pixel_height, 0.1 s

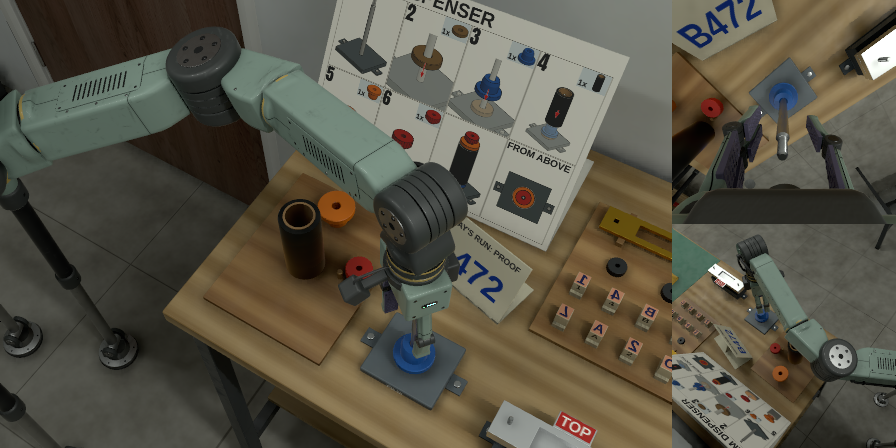R 57 877 436, 0 100 0, 33 0 -95, 58. Camera 1005, -3 83 55, 100 4 0

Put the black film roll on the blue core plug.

R401317146500500500509
